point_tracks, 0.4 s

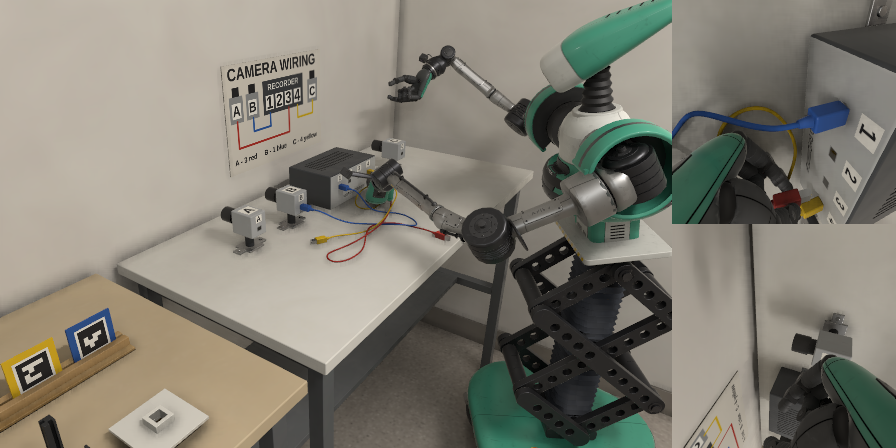R 186 -446 1769, -92 15 -37, -2 90 43, 15, tips 15 26 124, 15 68 126, 6 44 74, -10 40 66, -21 38 60. L 105 -129 1549, 1 -48 88, 9 -87 -48, 2, tips 15 -35 124, 16 -60 125, 7 -45 63, -10 -43 56, -22 -42 51. Base. Camera 612, 0 -90 -43
0: (421.5, 87.3, 1.813)
1: (391.1, 84.0, 1.761)
2: (390.3, 94.7, 1.776)
3: (0.015, 0.026, 0.124)
4: (0.015, 0.068, 0.126)
5: (0.006, 0.044, 0.074)
6: (-0.010, 0.040, 0.066)
7: (-0.021, 0.038, 0.060)
10: (373.2, 196.7, 1.444)
11: (371.5, 175.3, 1.544)
12: (370.6, 182.3, 1.554)
13: (0.015, -0.035, 0.124)
14: (0.016, -0.060, 0.125)
15: (0.007, -0.045, 0.063)
16: (-0.010, -0.043, 0.056)
17: (-0.022, -0.042, 0.051)
base: (0.000, 0.000, 0.000)

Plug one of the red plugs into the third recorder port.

0: (421.5, 87.3, 1.813)
1: (391.1, 84.1, 1.761)
2: (390.4, 94.6, 1.776)
7: (-0.021, 0.039, 0.059)
10: (373.2, 194.3, 1.440)
11: (370.2, 175.5, 1.544)
12: (370.5, 181.9, 1.553)
13: (0.016, -0.042, 0.122)
14: (0.017, -0.052, 0.123)
17: (-0.021, -0.042, 0.051)
